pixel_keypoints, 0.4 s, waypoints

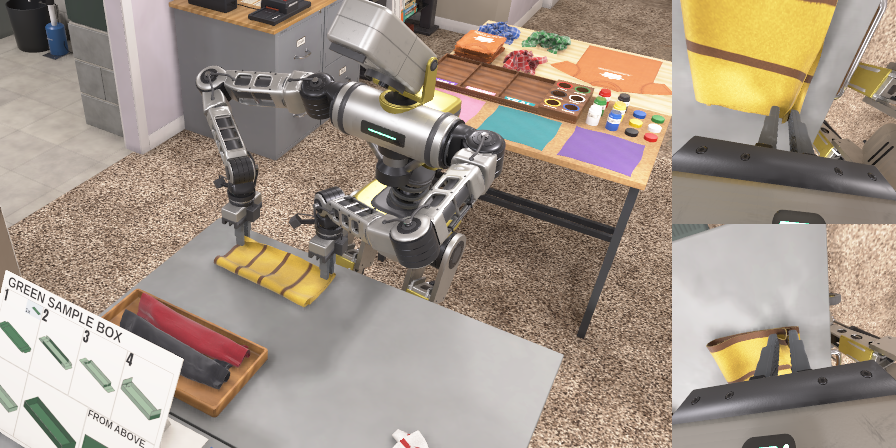R -241 37 1794, -5 80 60, 48 -51 71, 15. L -22 117 1701, -4 80 60, 49 -50 71, 15. Base. Camera 1952, 5 -80 -59

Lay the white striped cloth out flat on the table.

R405460499403523499411512499 L492509499 B500500500
